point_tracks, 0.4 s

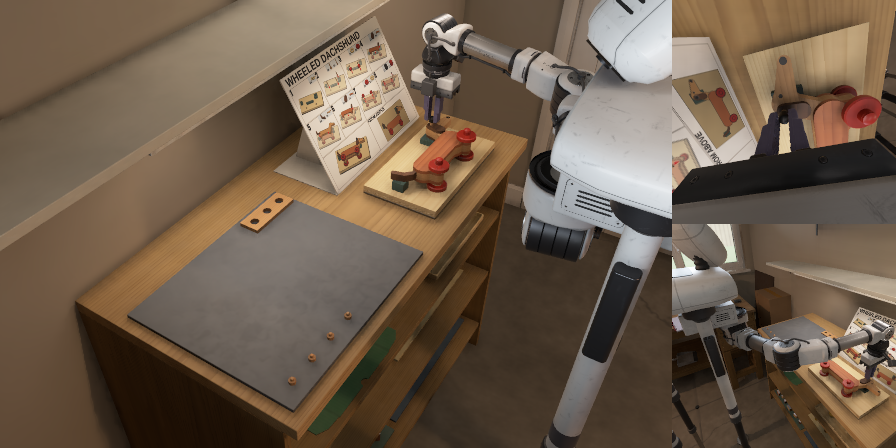R 242 -271 1657, 1 77 64, 84 34 -43, 14. Base. Camera 956, -1 -77 -64
0: (435.3, 71.2, 1.580)
1: (425.3, 113.2, 1.664)
2: (437.4, 116.9, 1.649)
base: (0.000, 0.000, 0.000)

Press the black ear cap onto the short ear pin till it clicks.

0: (435.6, 75.2, 1.586)
1: (426.9, 117.2, 1.668)
2: (436.4, 120.1, 1.657)
